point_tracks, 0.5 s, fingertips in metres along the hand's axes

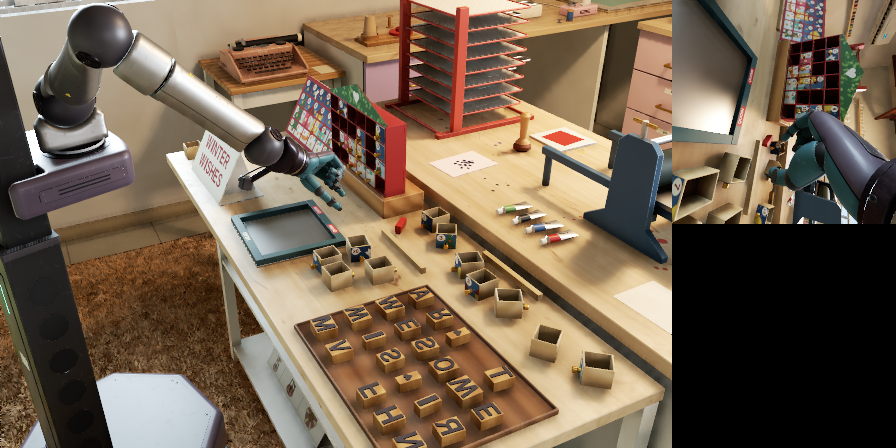R 5 -56 1463, 67 68 29, 13 -50 86, 30, tips 15 16 124, 15 77 126, 6 43 74, -10 40 66, -21 39 60. Base. Camera 788, -3 -87 -49
0: (298.9, 157.0, 1.428)
1: (336.0, 202.4, 1.442)
2: (339.0, 191.6, 1.484)
3 thumb: (0.015, 0.016, 0.124)
4 index: (0.015, 0.077, 0.126)
5 middle: (0.006, 0.043, 0.074)
6 ring: (-0.010, 0.040, 0.066)
7 little: (-0.021, 0.039, 0.060)
base: (0.000, 0.000, 0.000)

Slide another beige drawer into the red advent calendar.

0: (307.7, 154.8, 1.407)
1: (328.6, 210.8, 1.413)
2: (340.5, 200.4, 1.451)
3 thumb: (0.015, 0.015, 0.124)
4 index: (0.015, 0.078, 0.126)
6 ring: (-0.010, 0.040, 0.067)
